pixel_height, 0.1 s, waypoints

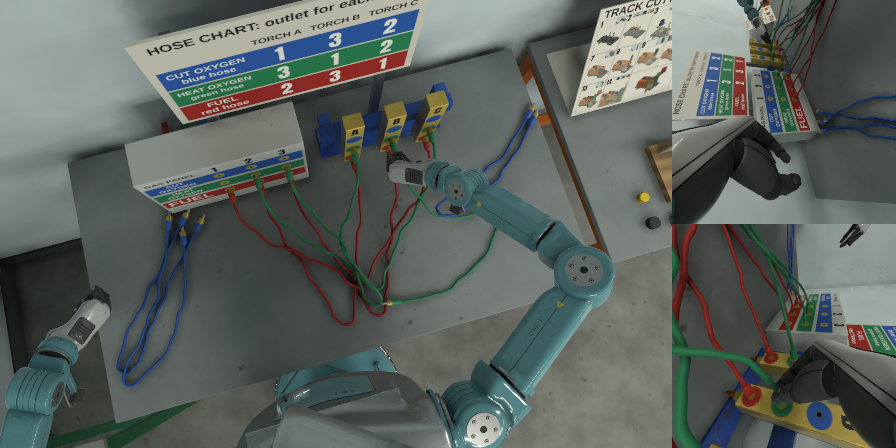R 152 1132 379, -8 72 69, -100 -1 -10, 0, tips 13 41 126, 17 56 127, 7 45 63. L -493 1017 40, -45 76 46, -71 0 -70, 10, tips 15 -29 124, 15 -64 126, 7 -43 74. Base. Camera 1274, 0 98 19, 100 0 0

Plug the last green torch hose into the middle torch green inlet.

R398158141501500500500t505532486i506467484m500500500 L088298256500501500501t500500500i500499500m500500500 B500499500
